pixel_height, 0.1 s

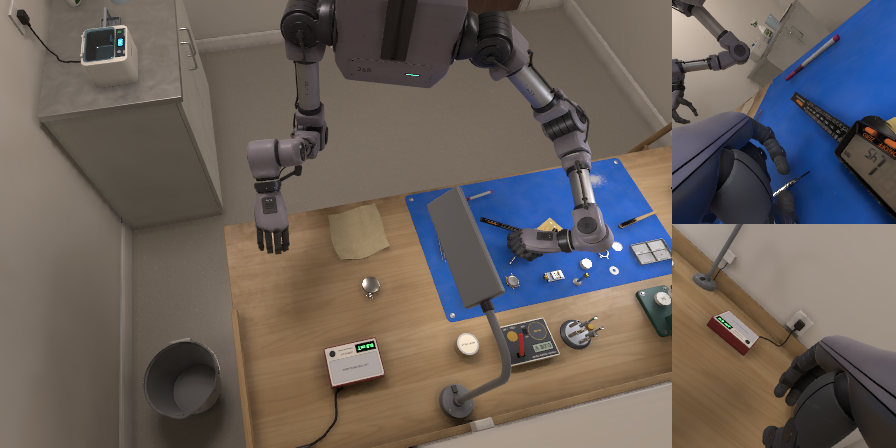R -119 1006 499, -3 97 -26, 23 -24 -94, 30, tips 15 24 124, 22 69 125, 5 69 125, -13 70 122, -33 71 109. L 561 1176 549, -29 94 -18, 87 18 -47, 7, tips 15 -30 108, 22 -61 110, 5 -43 73, -11 -40 66, -27 -38 59. Base. Camera 1178, 2 88 48, 100 -2 0

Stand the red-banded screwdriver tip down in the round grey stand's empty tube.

R279240171500500500501t500500500i500499500m500500500r500500500l500500500 L515253004500500500501t501501500i500500500m500500501r500500500l500500500 B500500500
